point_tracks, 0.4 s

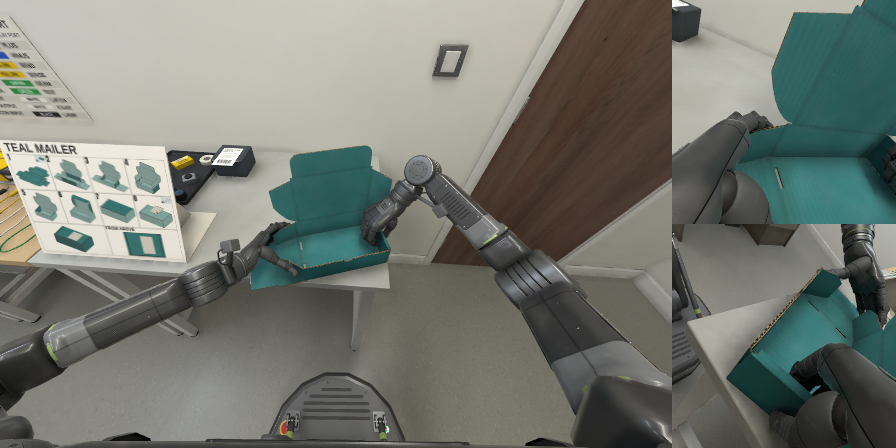R 122 46 643, 5 65 76, -93 31 -20, 3, tips 15 40 123, 21 59 124, 4 57 123, -12 57 122, -27 59 109. L -113 65 598, 84 18 51, 24 72 -65, 96, tips 15 28 112, 21 -124 111, 4 -126 112, -13 -123 111, -29 -118 91. Base. Camera 1383, 0 -67 -75
0: (382.2, 210.3, 0.552)
1: (381.1, 237.9, 0.645)
2: (373.8, 240.5, 0.641)
3: (0.015, 0.040, 0.123)
4: (0.021, 0.059, 0.124)
5: (0.004, 0.057, 0.123)
6: (-0.012, 0.057, 0.122)
7: (-0.027, 0.059, 0.109)
10: (245.8, 241.2, 0.537)
11: (295.5, 265.7, 0.560)
12: (290.4, 231.1, 0.635)
13: (0.015, 0.028, 0.112)
14: (0.021, -0.124, 0.111)
15: (0.004, -0.126, 0.112)
16: (-0.013, -0.123, 0.111)
17: (-0.029, -0.118, 0.091)
base: (0.000, 0.000, 0.000)

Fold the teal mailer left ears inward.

0: (381.8, 211.3, 0.554)
1: (380.3, 238.9, 0.647)
2: (374.2, 241.2, 0.643)
3: (0.017, 0.067, 0.110)
4: (0.020, 0.047, 0.119)
5: (0.005, 0.049, 0.120)
6: (-0.012, 0.056, 0.122)
10: (241.2, 241.9, 0.533)
11: (291.4, 266.5, 0.557)
12: (286.7, 231.6, 0.632)
13: (0.015, 0.028, 0.113)
14: (0.021, -0.121, 0.114)
15: (0.004, -0.121, 0.116)
16: (-0.013, -0.119, 0.114)
17: (-0.028, -0.114, 0.095)
